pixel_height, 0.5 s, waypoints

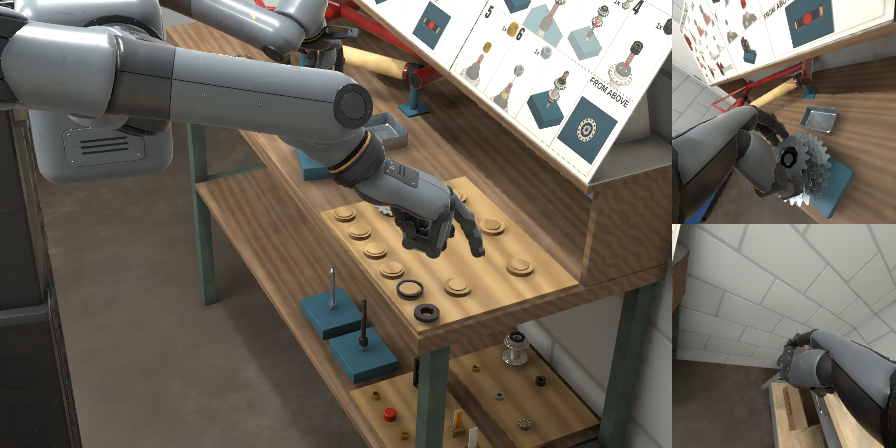R 98 731 1027, 9 100 -1, 99 -9 -12, 0, tips 35 77 95, 30 110 121, 6 40 65, -13 38 60. L -14 931 1836, 0 100 -2, -25 -2 -97, 62, tips 17 -6 123, 27 -85 125, 6 -84 124, -13 -42 59. Base. Camera 1094, 0 56 83, 100 0 0

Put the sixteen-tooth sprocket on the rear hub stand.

R420254364500499500500t500500500i500499500m500500500r500500500 L323089156500500500486t500494500i500503500m500503500r500501500 B500500500
